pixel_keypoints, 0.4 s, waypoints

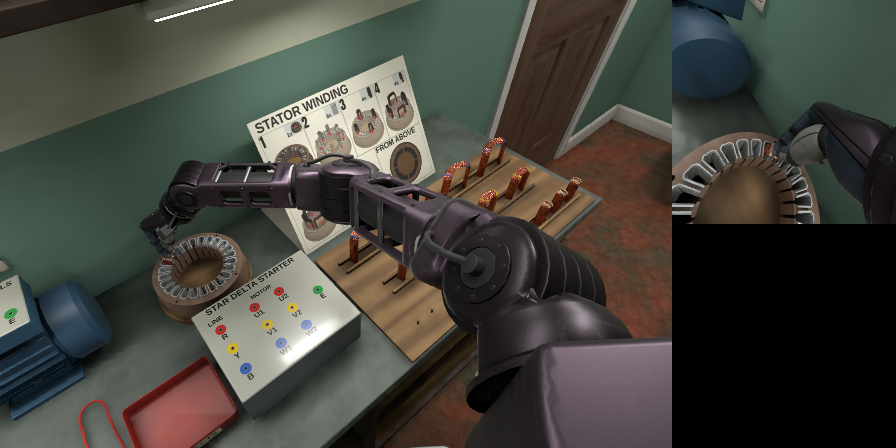R -336 56 762, -3 78 63, -94 -25 25, 0, tips 12 35 104, 14 42 105, 5 37 56, -8 34 51, -18 33 46. Base. Camera 674, -4 -67 -74

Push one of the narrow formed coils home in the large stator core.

R314467502334543501326539501t502514494i503485493m500501497r500501497l500501497 B500500500
